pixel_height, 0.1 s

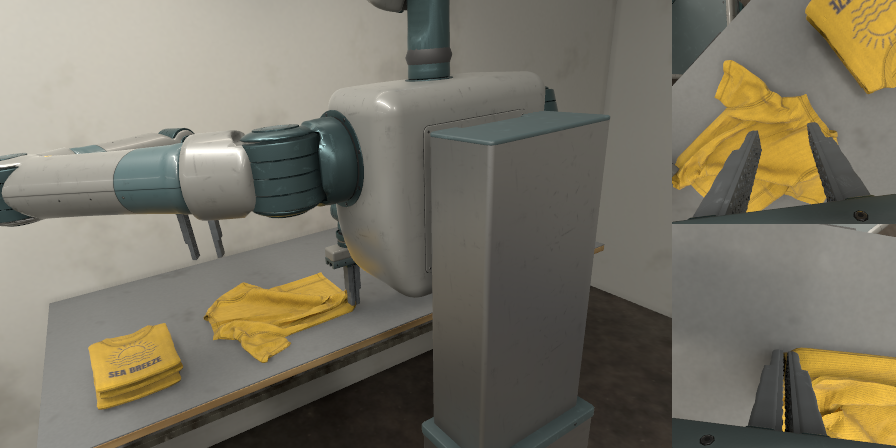R 0 636 1131, 0 100 0, -87 0 -49, 4. L -335 413 1003, 7 100 4, -99 7 8, 50. Base. Camera 665, -3 34 94, 100 8 0

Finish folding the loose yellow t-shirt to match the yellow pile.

R352294040500500500498 L207251253 B500500500
